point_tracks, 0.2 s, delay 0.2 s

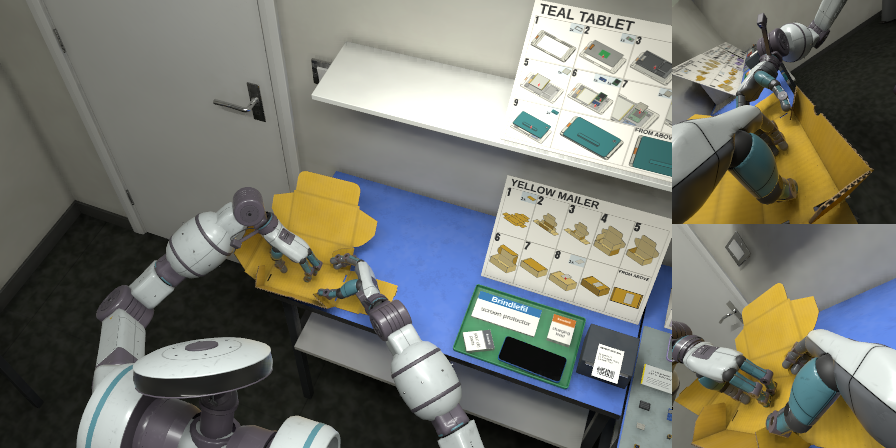R -15 146 1962, -82 4 57, 35 -75 55, 81, tips 22 8 153, 29 110 155, 6 109 154. L -113 133 2012, 7 61 79, -94 -24 26, 52, tips 22 -22 153, 30 -94 155, 6 -94 154. Base. Camera 2487, -6 -61 -79
0: (366.7, 276.8, 1.894)
1: (322.9, 291.5, 1.934)
2: (336.1, 262.0, 1.991)
3: (0.022, 0.008, 0.153)
4: (0.029, 0.110, 0.155)
5: (0.006, 0.109, 0.154)
10: (289.7, 245.4, 1.917)
11: (282.9, 267.1, 2.021)
12: (306.5, 273.7, 2.002)
13: (0.022, -0.022, 0.153)
14: (0.030, -0.094, 0.155)
15: (0.006, -0.094, 0.154)
base: (0.000, 0.000, 0.000)

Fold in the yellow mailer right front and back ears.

0: (374.2, 278.4, 1.891)
1: (327.6, 298.9, 1.920)
2: (345.4, 258.2, 1.998)
3: (0.021, -0.028, 0.143)
4: (0.029, 0.141, 0.142)
5: (0.006, 0.142, 0.143)
10: (289.5, 247.0, 1.923)
11: (283.1, 268.9, 2.028)
12: (307.0, 275.3, 2.008)
13: (0.023, -0.022, 0.153)
14: (0.029, -0.095, 0.155)
